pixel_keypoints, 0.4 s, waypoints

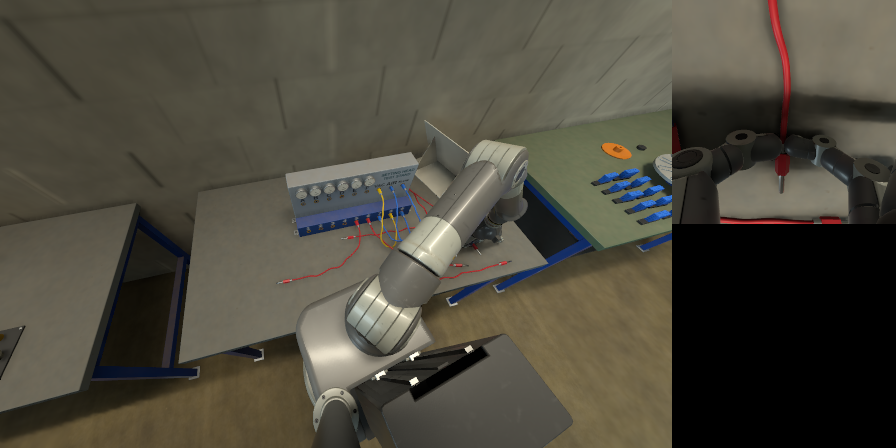R 614 87 1016, 5 53 84, 96 -27 12, 1, tips 0 -14 156, 30 123 159, 0 10 159, -30 122 159. Base. Head -24 56. Camera 1698, 0 -55 -83

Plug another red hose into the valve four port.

R648505491633526492635525491t500519488i500487510m500469478r500487509 B500500500
